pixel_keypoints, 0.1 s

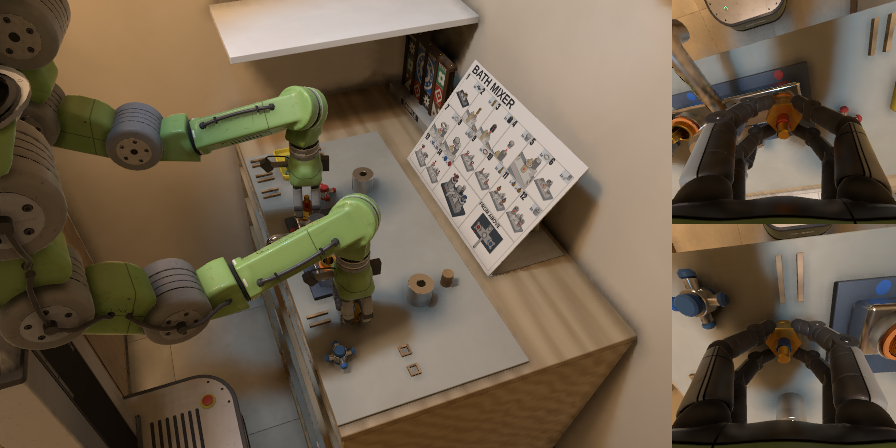R 29 169 1037, 0 69 72, -26 -70 67, 15, tips 19 -15 146, 18 16 146, -18 15 146, -18 -16 146. L -63 -39 1161, 0 70 72, -6 -72 70, 15, tips 19 14 145, 18 -17 145, -18 -14 145, -18 16 145. Base. Camera 896, 0 -69 -72

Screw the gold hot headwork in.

R515569499515633504512620495t498526486i503459473m503461475r503539475 L467409499473467494468476504t499469481i500547466m500543469r500455467 B500500500
